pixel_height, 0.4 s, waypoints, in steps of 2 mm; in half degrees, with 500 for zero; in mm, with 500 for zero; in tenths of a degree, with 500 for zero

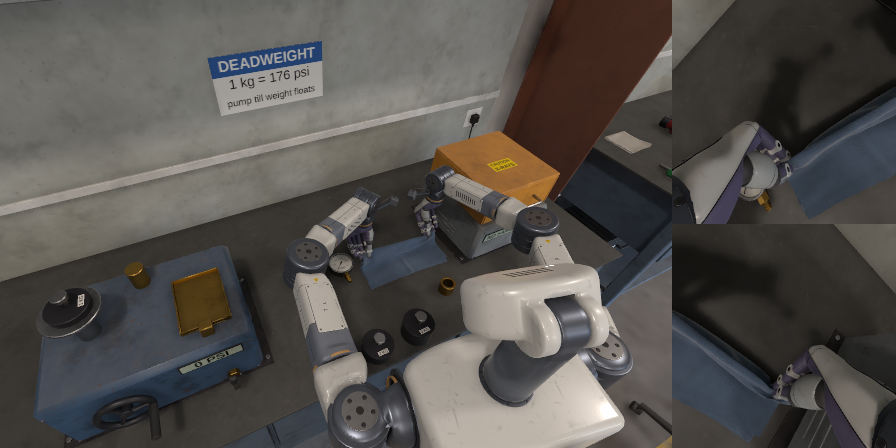R 334 924 863, 23 83 -51, -35 56 75, 0, tips 17 42 126, 22 52 126, 8 52 127, -12 47 122, -28 49 109. L 118 924 764, 24 83 -50, 35 -56 -75, 0, tips 14 -42 125, 22 -52 126, 4 -51 126, -13 -47 121, -28 -49 109. Base. Camera 1854, 1 72 70, 100 -1 0

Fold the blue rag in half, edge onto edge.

R420231452498500499500t504543476i496474487m496486492r500501500l500500500 L362251451498500499500t506461477i496526487m501511494r500500500l500499500 B500500500
